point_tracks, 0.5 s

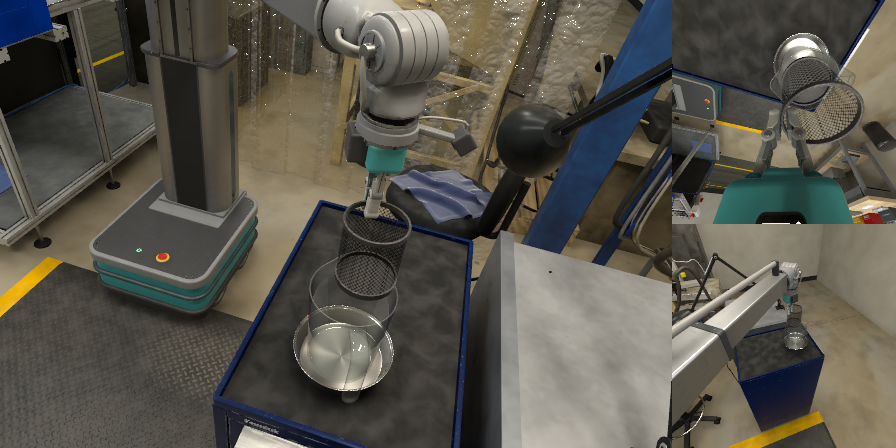R 44 -24 574, -11 77 63, 11 64 -76, 4. Camera 609, 12 -76 -63
0: (387.9, 117.0, 0.498)
1: (368.4, 198.4, 0.583)
2: (371.6, 210.2, 0.564)

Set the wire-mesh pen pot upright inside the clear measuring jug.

0: (381.4, 120.0, 0.490)
1: (362.6, 202.9, 0.574)
2: (364.6, 212.9, 0.559)
